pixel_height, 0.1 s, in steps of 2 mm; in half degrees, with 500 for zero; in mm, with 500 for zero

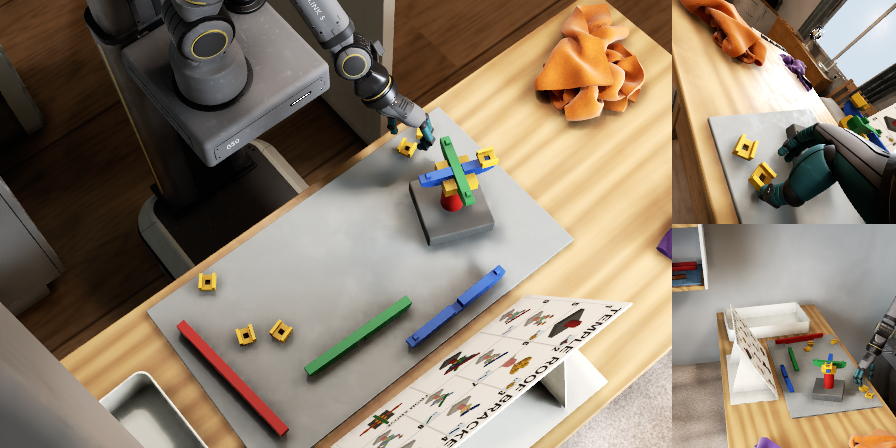R 87 1370 864, 0 100 0, 89 0 -45, 42, tips 13 12 105, 18 67 106, 3 67 105. Camera 2268, -3 89 45, 100 3 0

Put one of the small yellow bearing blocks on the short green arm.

R407137445500500500501t500500500m500501500
